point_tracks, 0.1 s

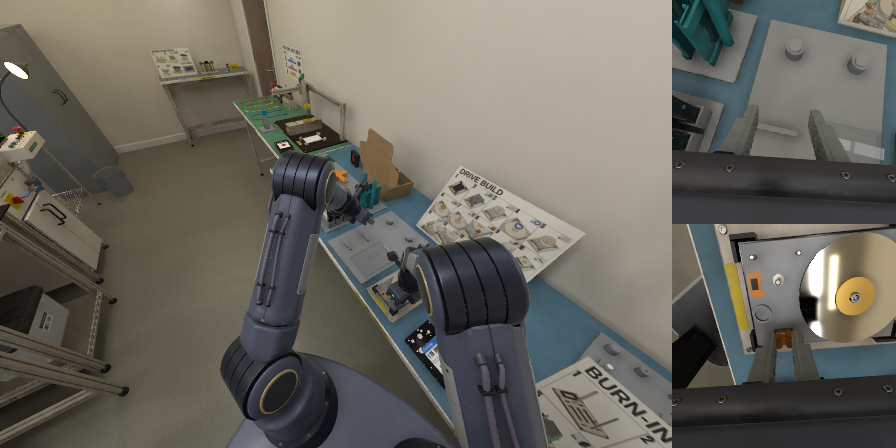R 207 251 721, 0 70 71, 86 -37 36, 15. L 118 -25 878, 49 24 84, 65 54 -53, 50. Camera 736, 0 -70 -71
0: (407.8, 282.0, 0.635)
1: (395.0, 303.7, 0.715)
2: (403.3, 298.4, 0.727)
10: (352.0, 207.7, 0.777)
11: (371.6, 221.5, 0.859)
12: (358.7, 212.0, 0.897)

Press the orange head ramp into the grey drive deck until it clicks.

0: (407.6, 282.0, 0.636)
1: (393.1, 304.9, 0.713)
2: (404.9, 297.3, 0.730)
10: (352.0, 207.7, 0.777)
11: (371.6, 221.5, 0.859)
12: (358.7, 212.0, 0.896)
